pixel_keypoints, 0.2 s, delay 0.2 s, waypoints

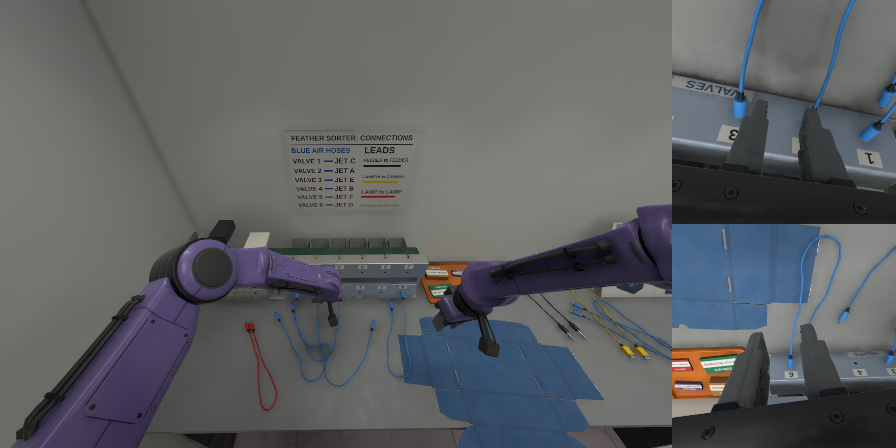R 275 249 564, -3 67 74, -98 11 -15, 30. L -31 262 785, -2 49 87, -100 3 -4, 30. Base. Head 0 38. Camera 787, 0 -79 -62

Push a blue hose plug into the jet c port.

R630617501616643501598648501 L473604507468617501479614507 B500500500 E500500
